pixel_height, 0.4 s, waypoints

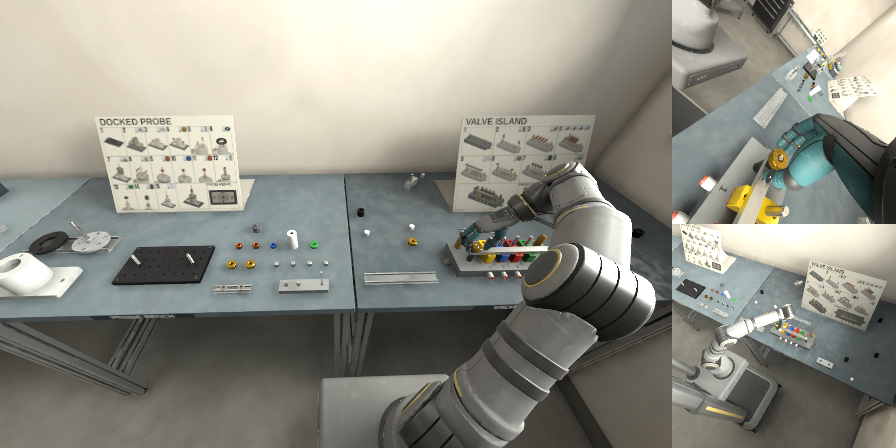R 355 467 402, 0 100 1, -100 0 5, 33, tips 13 16 105, 18 62 105, 3 62 106. Base. Camera 551, 0 70 72, 100 0 0

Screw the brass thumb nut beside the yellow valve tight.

R476245085499493500490t500505500i500495500m500494500 B500500500
